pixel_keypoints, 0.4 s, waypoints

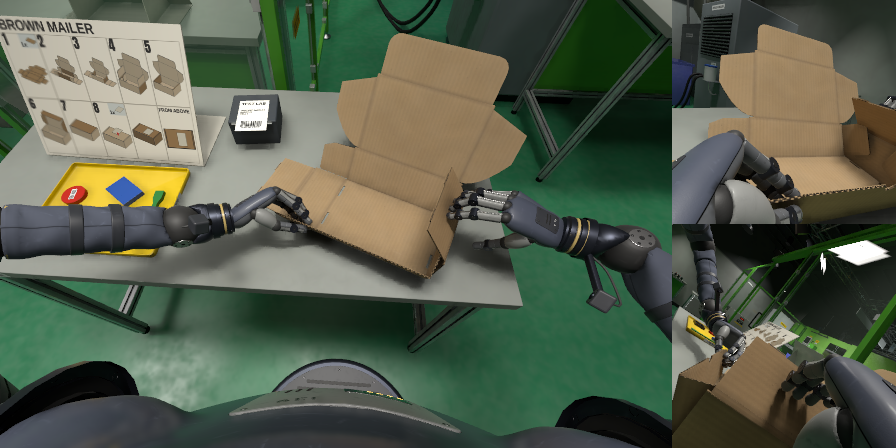R 241 10 547, -64 13 76, -65 -62 -44, 82, tips 15 -2 125, 21 95 125, 4 95 125, -13 95 121, -27 96 107. L -66 -2 601, 82 44 36, -41 90 -17, 1, tips 15 -37 125, 21 -53 126, 4 -54 126, -12 -55 122, -28 -56 109. Camera 1373, 0 -53 -85

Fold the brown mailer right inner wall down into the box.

R706491499642529497618482503t500500500i500501500m500500500r500500500l500500500 L418439515467495507471486510t502479492i499512496m500507497r500506499l500507500
